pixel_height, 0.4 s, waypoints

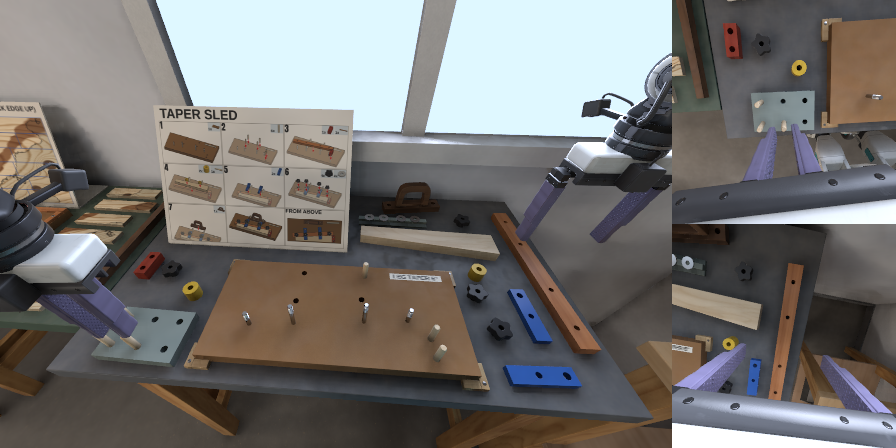R 417 329 335, 0 100 0, 100 0 -3, 128. L -320 354 170, 0 100 0, 100 0 2, 26. Base. Camera 440, 0 67 74, 100 0 0

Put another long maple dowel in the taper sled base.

R561232112 L126337047500500500500
